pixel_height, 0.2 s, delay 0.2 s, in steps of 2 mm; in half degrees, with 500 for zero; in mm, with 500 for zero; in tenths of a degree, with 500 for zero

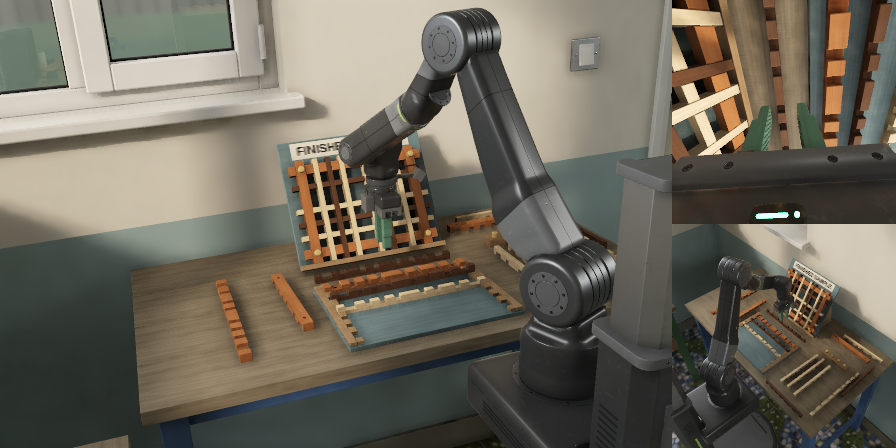R 73 602 1424, 0 100 -1, 29 -1 -96, 28. Base. Camera 1481, -2 36 93, 100 6 0

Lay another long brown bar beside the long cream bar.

R382239438501500500500 B500500500
